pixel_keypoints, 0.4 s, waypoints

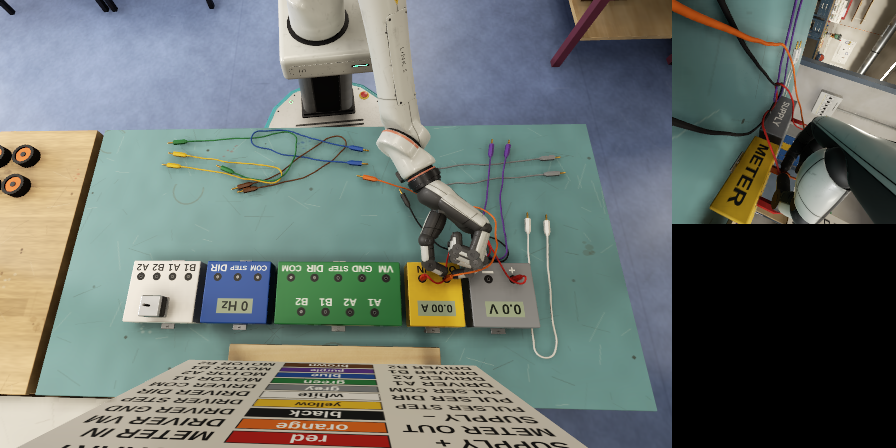R 226 111 691, -15 99 3, 98 15 -10, 0, tips 24 52 155, 26 80 157, 9 61 100, -14 59 88, -31 57 80. Base. Camera 774, -5 -32 -95

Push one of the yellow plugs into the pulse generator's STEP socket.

R622486503605572504618575503t500497500i499504499m500501505r500500505l500499503 B500500500
